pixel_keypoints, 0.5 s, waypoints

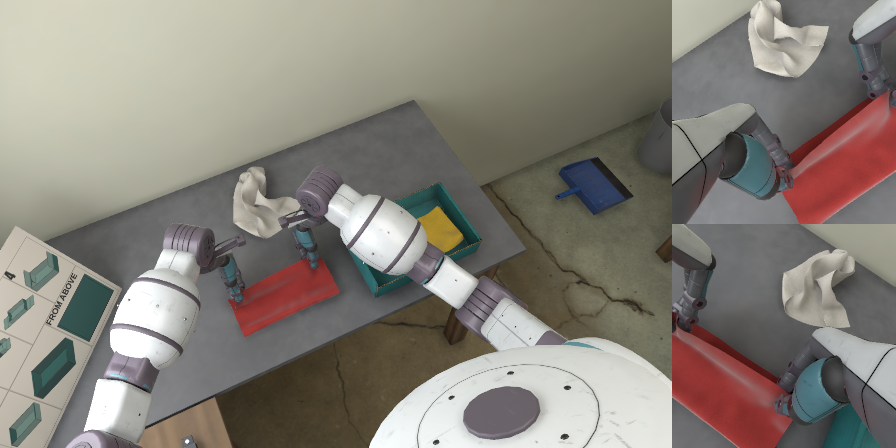R -62 91 1372, 20 87 45, -45 -33 83, 0, tips 20 49 153, 30 63 155, 6 62 155. L -239 168 1332, 32 82 47, 23 42 -88, 0, tips 20 -49 154, 30 -65 156, 6 -63 153. Base. Camera 2007, -4 -52 -85

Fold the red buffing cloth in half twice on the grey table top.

R463494517476559511473554512t502510496i499492497m500497499 L382545518403607512403601512t502488497i499511496m500501499 B499499500
